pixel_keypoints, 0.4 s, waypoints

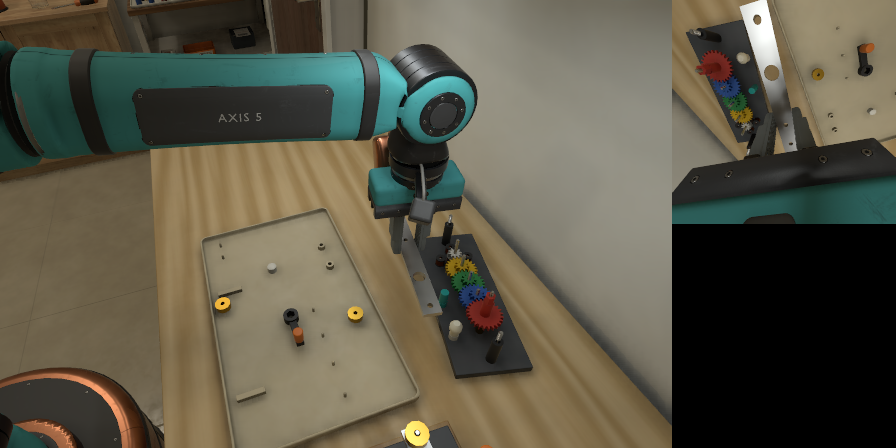R 102 26 607, 3 73 69, -99 12 -9, 23. Camera 1381, -4 -73 -69

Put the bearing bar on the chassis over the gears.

R658430491646531489633533494
